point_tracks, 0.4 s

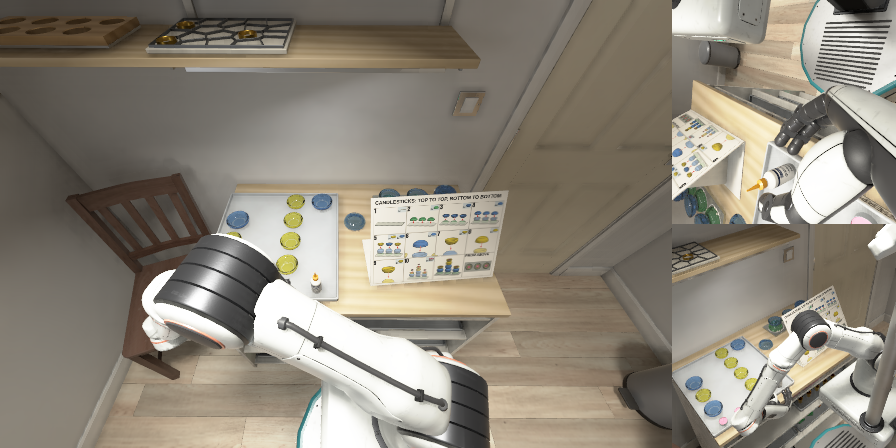R -122 206 753, 66 -50 56, 44 86 25, 66, tips 21 23 177, 33 110 178, 9 110 178, -14 57 94, -30 55 84. Base. Head 0 50. Camera 828, 0 -64 -77
0: (256.0, 327.8, 0.686)
1: (283.8, 284.5, 0.742)
2: (298.7, 308.8, 0.764)
3: (0.021, 0.023, 0.177)
4: (0.033, 0.110, 0.178)
5: (0.009, 0.110, 0.178)
6: (-0.014, 0.057, 0.094)
7: (-0.030, 0.055, 0.084)
base: (0.000, 0.000, 0.000)
head: (-0.001, 0.881)

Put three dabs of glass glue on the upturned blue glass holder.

0: (266.2, 331.2, 0.685)
1: (286.7, 287.0, 0.762)
2: (305.5, 309.8, 0.771)
5: (0.009, 0.109, 0.178)
7: (-0.030, 0.056, 0.084)
